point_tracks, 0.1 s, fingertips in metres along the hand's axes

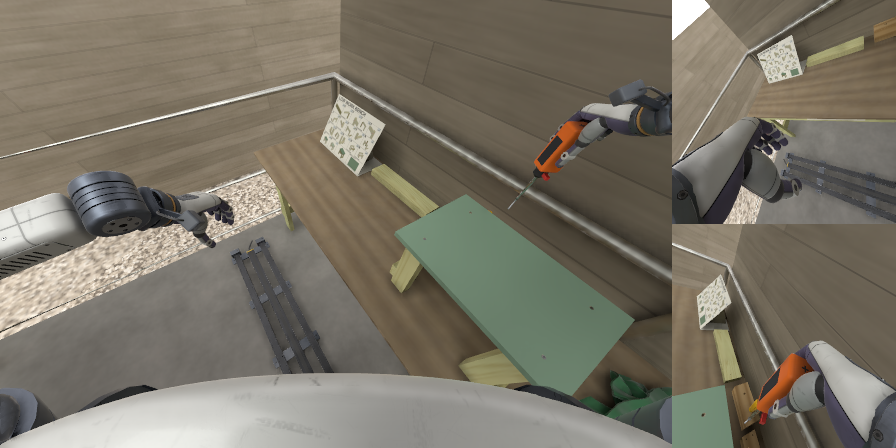R 510 -173 518, -10 43 90, 21 -87 44, 37, tips 10 11 127, 20 63 127, -3 64 134, -10 41 57, -22 41 52. L -274 16 530, 0 61 79, -27 76 -59, 54, tips 15 -13 125, 21 -81 126, 4 -82 125, -13 -81 122, -27 -84 109. Base. Head 0 52. Camera 843, 0 -62 -79
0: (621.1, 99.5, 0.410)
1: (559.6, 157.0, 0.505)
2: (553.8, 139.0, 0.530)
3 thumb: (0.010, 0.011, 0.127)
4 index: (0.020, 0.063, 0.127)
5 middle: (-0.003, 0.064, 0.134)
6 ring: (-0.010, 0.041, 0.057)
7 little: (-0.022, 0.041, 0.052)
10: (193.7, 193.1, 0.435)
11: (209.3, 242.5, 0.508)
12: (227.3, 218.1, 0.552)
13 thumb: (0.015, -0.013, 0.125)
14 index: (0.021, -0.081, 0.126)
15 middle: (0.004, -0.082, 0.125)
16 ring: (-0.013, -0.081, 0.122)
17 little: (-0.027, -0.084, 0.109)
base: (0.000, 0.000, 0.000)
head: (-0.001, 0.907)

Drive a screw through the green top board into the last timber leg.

0: (603.7, 89.2, 0.399)
1: (543.6, 148.3, 0.495)
2: (536.8, 134.6, 0.514)
3 thumb: (0.012, 0.038, 0.126)
4 index: (0.020, 0.048, 0.122)
5 middle: (0.001, 0.048, 0.129)
6 ring: (-0.011, 0.041, 0.058)
7 little: (-0.021, 0.041, 0.052)
10: (193.4, 193.2, 0.435)
11: (209.2, 242.5, 0.508)
12: (227.1, 218.2, 0.552)
13 thumb: (0.016, -0.012, 0.125)
14 index: (0.022, -0.081, 0.126)
head: (-0.003, 0.907)
